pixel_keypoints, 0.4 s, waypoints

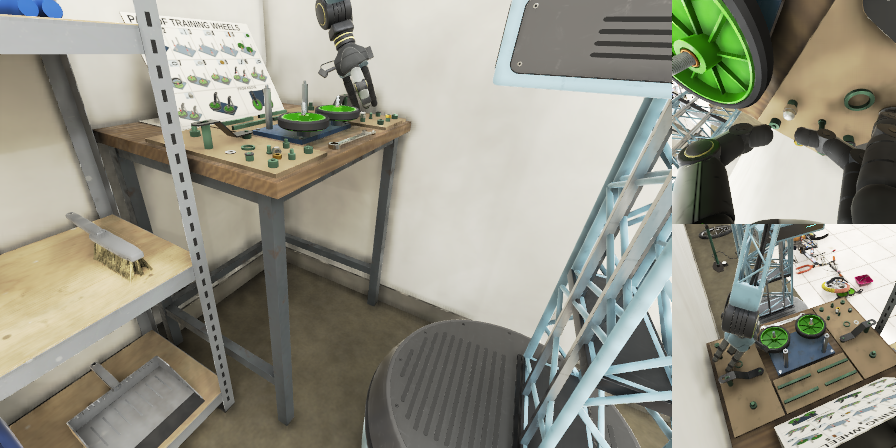R 95 -355 971, 37 91 20, 8 -25 96, 25, tips 0 -25 158, 30 123 159, 0 23 160, -30 125 156. Base. Camera 1012, 3 -87 -49

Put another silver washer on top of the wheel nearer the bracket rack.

R519264491533323486533326496t500500500i500504495m500500500r500499500
